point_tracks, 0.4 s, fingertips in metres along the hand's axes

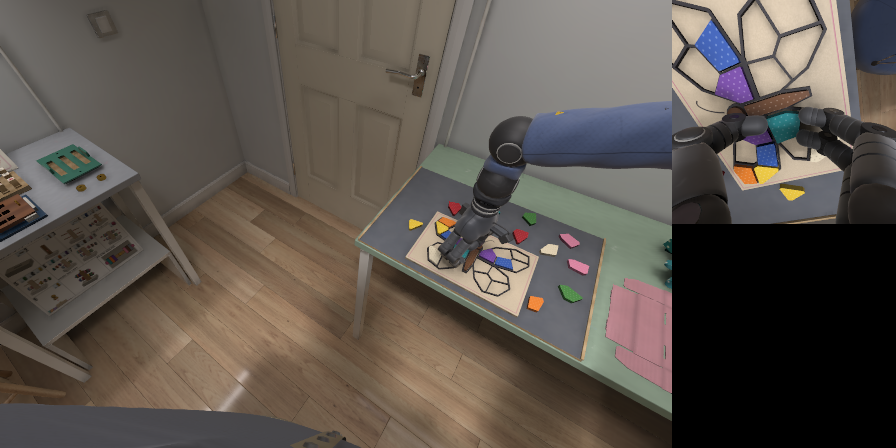R 344 80 844, 3 65 76, -85 42 -33, 35, tips 0 -31 159, 15 26 160, -15 26 160. Camera 718, 0 -67 -75
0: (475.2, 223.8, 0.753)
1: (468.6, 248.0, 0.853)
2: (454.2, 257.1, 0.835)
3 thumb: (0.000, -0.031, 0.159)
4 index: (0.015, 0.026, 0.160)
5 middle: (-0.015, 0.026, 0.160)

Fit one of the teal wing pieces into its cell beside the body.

0: (474.6, 225.0, 0.756)
1: (466.3, 250.1, 0.853)
2: (455.8, 256.8, 0.840)
3 thumb: (0.000, -0.027, 0.157)
4 index: (0.015, 0.023, 0.159)
5 middle: (-0.015, 0.024, 0.160)
